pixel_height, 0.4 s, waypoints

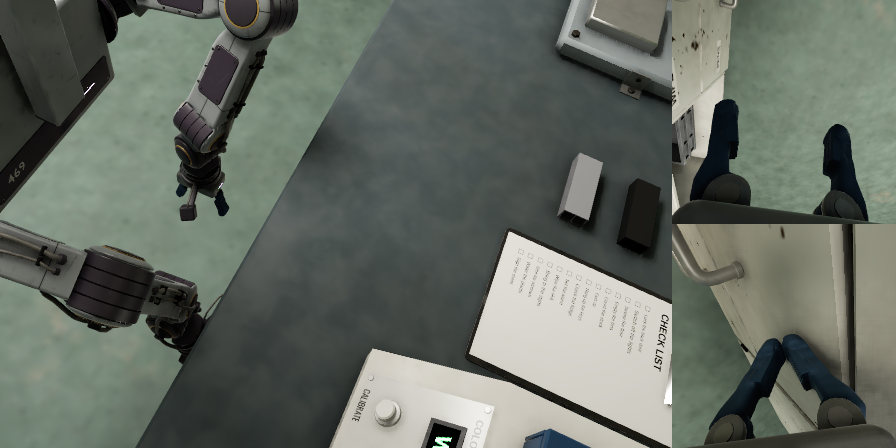R -31 1126 298, 51 83 -22, 76 -56 -33, 0. L -97 1028 583, -1 100 0, -92 -1 40, 72. Base. Camera 1303, 13 87 47, 99 -15 0

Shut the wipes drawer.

R228366177500500499500 L205199276500500500500 B500500500
